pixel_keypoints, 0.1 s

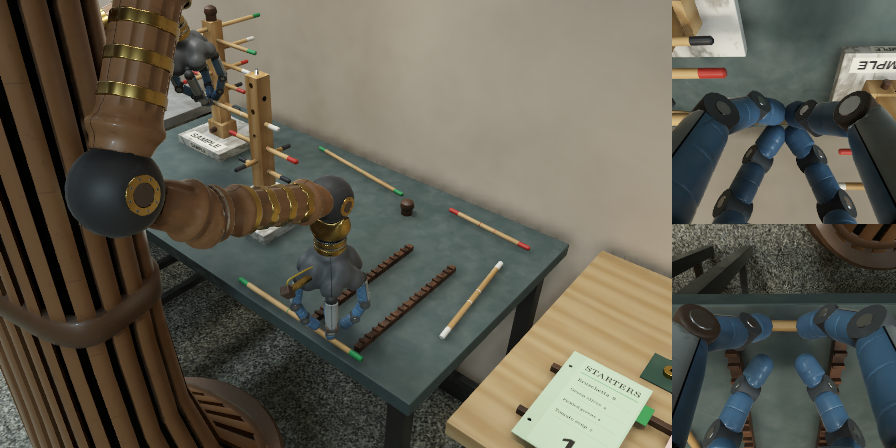R -12 190 1215, -1 82 57, -5 -56 82, 36, tips 0 -28 179, 28 0 179, 0 28 179, -28 0 179. L -320 -320 1567, 24 64 73, -97 21 13, 8, tips 0 14 176, 14 2 177, -3 -13 177, -14 -2 177. Camera 1657, 1 -83 -56

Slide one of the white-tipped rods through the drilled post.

R493572500494659498492627502i501500500m500500500r499500500 L356250498371311498378309498t500495497i489498494m502511493r510501494
